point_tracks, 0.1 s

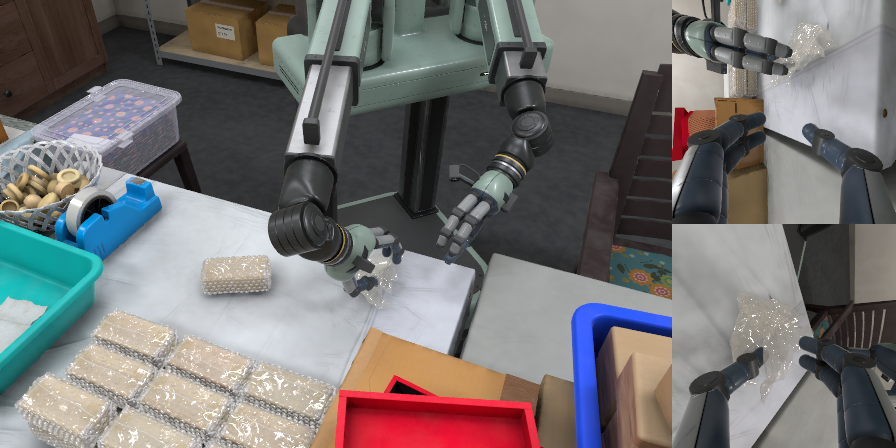R 75 72 909, 51 26 82, 54 -84 -7, 33, tips 0 -25 145, 12 24 147, -12 24 147. L 187 42 898, -59 79 -15, 24 36 90, 40, tips 0 29 146, 12 -28 146, -12 -28 146. Camera 692, -1 -76 -65
0: (344.7, 250.4, 0.811)
1: (371.9, 279.8, 0.911)
2: (389.5, 253.2, 0.907)
3: (0.000, -0.025, 0.145)
4: (0.012, 0.024, 0.147)
5: (-0.012, 0.024, 0.147)
10: (490.7, 190.8, 0.916)
11: (451.2, 254.2, 0.925)
12: (449.1, 242.7, 0.871)
13: (0.000, 0.029, 0.146)
14: (0.012, -0.028, 0.146)
15: (-0.012, -0.028, 0.146)

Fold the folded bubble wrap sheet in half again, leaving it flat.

0: (343.8, 251.0, 0.811)
1: (372.4, 278.4, 0.911)
2: (387.4, 255.6, 0.908)
3: (0.000, -0.020, 0.145)
4: (0.012, 0.019, 0.147)
5: (-0.012, 0.018, 0.147)
10: (490.7, 190.8, 0.916)
11: (451.1, 254.2, 0.925)
12: (449.0, 242.6, 0.871)
14: (0.012, -0.028, 0.147)
15: (-0.012, -0.027, 0.147)
